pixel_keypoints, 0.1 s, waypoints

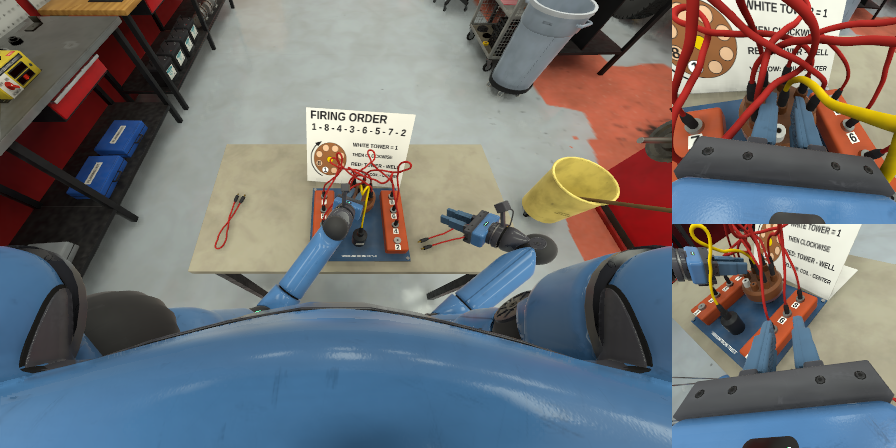R 349 -24 698, -61 -38 69, 73 -61 31, 23. L 75 -110 819, 35 -55 76, 92 34 -18, 20. Base. Head 0 63. Camera 832, 0 -45 -89

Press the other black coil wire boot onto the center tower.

R652510501606493500614481500 L509480496524457497514452496 B500500500 E502499
